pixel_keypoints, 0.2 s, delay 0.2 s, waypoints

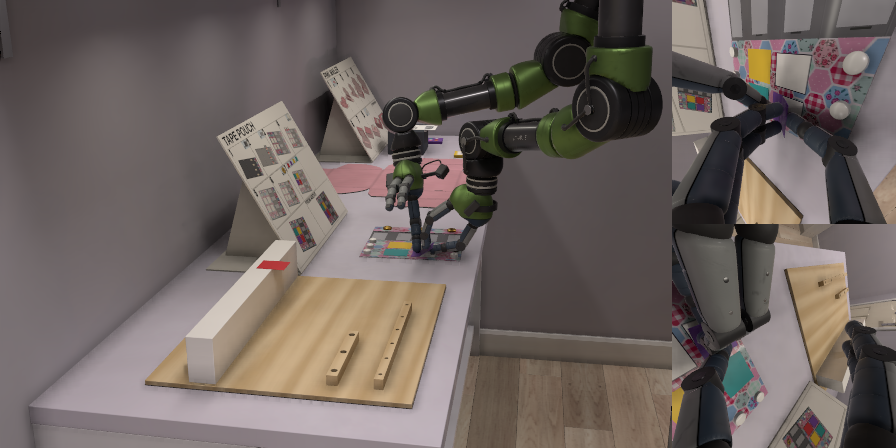R 138 2 1644, -8 81 -58, -36 -56 -75, 126, tips 0 -69 148, 12 74 147, -12 74 147. L 192 40 1681, -63 69 36, 74 67 4, 2, tips 0 10 145, 12 -9 146, -12 -9 146. Base. Camera 562, -3 -96 -29

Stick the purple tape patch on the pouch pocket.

R572433500580536500558470498t500490496i500500499m500499500 L637466500599532500593524500t500500500i500500500m500500500 B500500500
